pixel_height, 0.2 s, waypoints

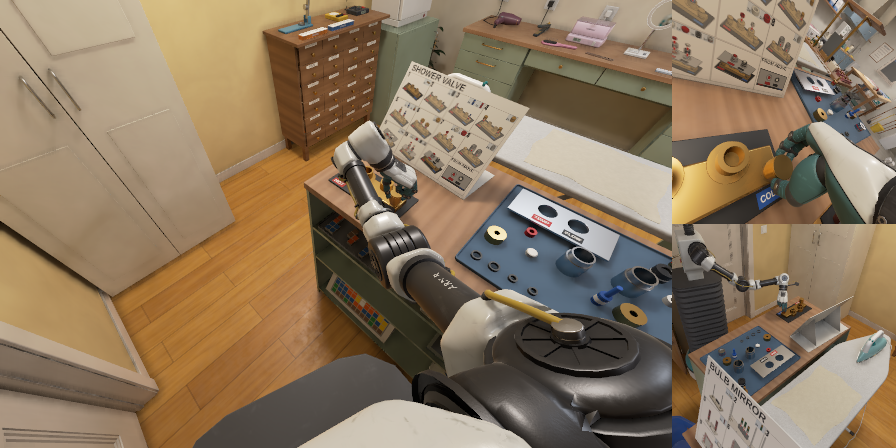R 182 574 586, 0 100 1, 100 0 -1, 27, tips 13 25 124, 25 67 126, 6 66 125, -10 43 56, -22 42 51. Base. Head -25 50. Camera 643, 0 77 63, 100 0 0

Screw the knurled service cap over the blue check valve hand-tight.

R395193068500535500485t505526492i497487496m500487495r500500500l500500500 B500500500 E500500
